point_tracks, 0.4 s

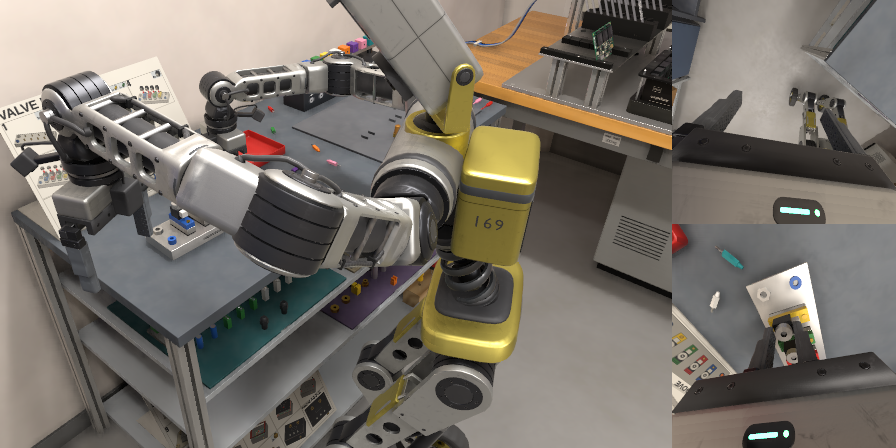R -246 -110 1359, -1 81 59, 66 44 -60, 26. L -282 38 778, -1 81 59, 30 -56 77, 110. Base. Camera 805, 1 -81 -59
0: (221.0, 126.8, 1.288)
1: (221.0, 170.5, 1.373)
2: (232.3, 178.6, 1.345)
10: (96.8, 172.9, 0.707)
11: (145.1, 224.4, 0.828)
12: (86.5, 284.2, 0.727)
base: (0.000, 0.000, 0.000)

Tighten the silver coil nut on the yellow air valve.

0: (221.1, 127.1, 1.288)
1: (216.9, 171.7, 1.370)
2: (236.3, 178.3, 1.347)
10: (96.7, 173.2, 0.707)
11: (145.0, 224.6, 0.828)
12: (86.5, 284.4, 0.727)
